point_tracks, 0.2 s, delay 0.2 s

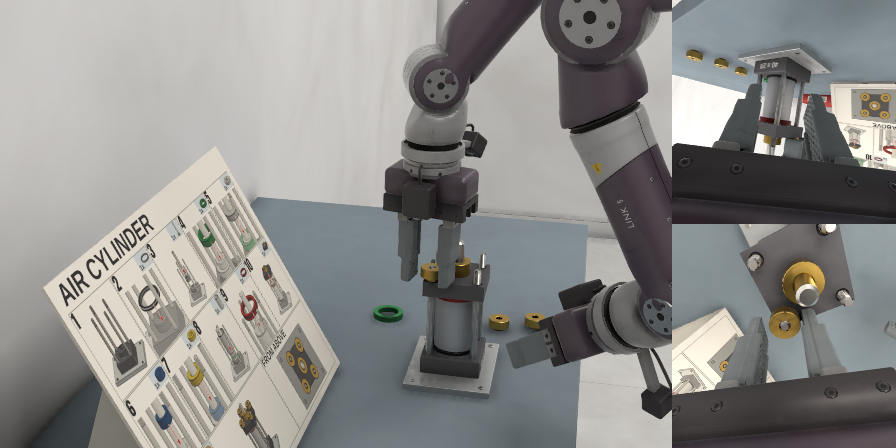R 105 54 1275, -1 94 35, 90 16 -41, 34. L 217 133 1208, -44 29 85, -85 18 -50, 42. Base. Camera 633, 1 -94 -35
0: (431.0, 169.5, 1.234)
1: (404.9, 266.0, 1.286)
2: (449.2, 274.4, 1.264)
10: (608.7, 322.5, 1.106)
11: (514.7, 353.5, 1.192)
12: (557.9, 339.9, 1.223)
base: (0.000, 0.000, 0.000)

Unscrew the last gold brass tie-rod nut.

0: (426.2, 167.1, 1.239)
1: (417.4, 258.5, 1.306)
2: (427.1, 276.6, 1.255)
10: (609.3, 322.8, 1.105)
11: (515.2, 353.7, 1.191)
12: (558.5, 340.1, 1.222)
